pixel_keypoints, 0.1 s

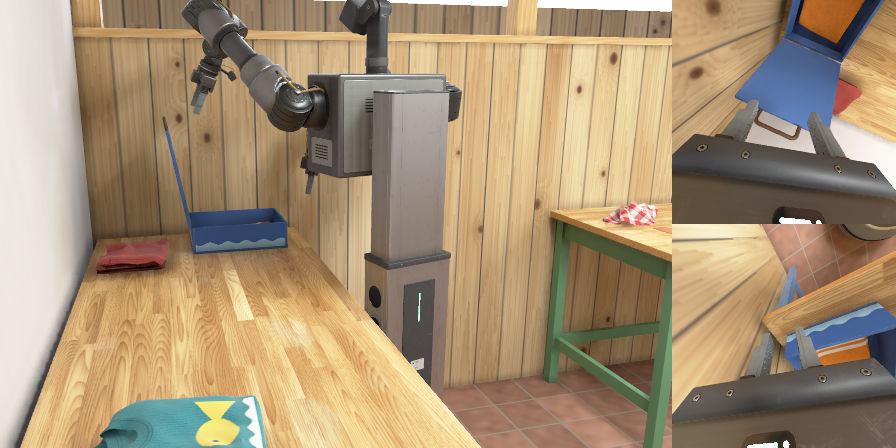R -99 -128 2283, -19 91 38, -4 38 -92, 32. L -464 -389 2060, -40 85 33, 30 47 -83, 70. Base. Camera 590, 0 -97 -24

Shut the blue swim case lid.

R478400500 L366273492356331492351317491 B494500480
